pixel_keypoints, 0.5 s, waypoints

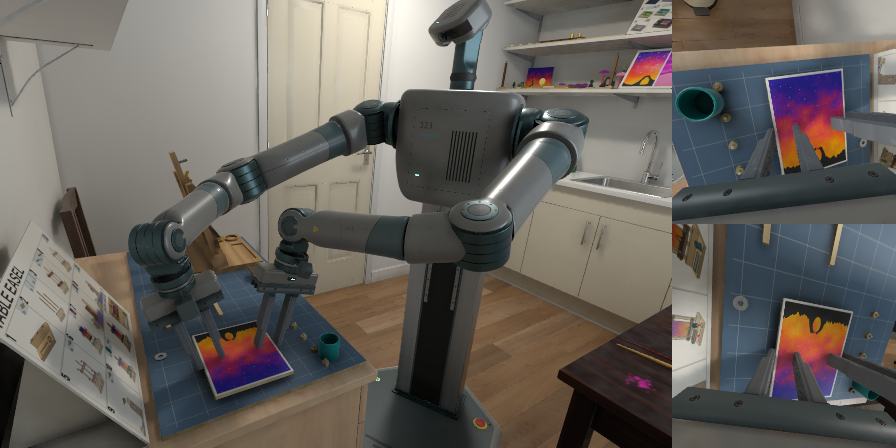R -250 259 730, 18 88 44, 83 -37 41, 33. L -144 248 794, -28 95 16, -81 -14 -57, 33. Base. Camera 1324, 5 -95 -31

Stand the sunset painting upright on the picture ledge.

R386572523395652526416636521 L471548515447625515465626510 B500500500
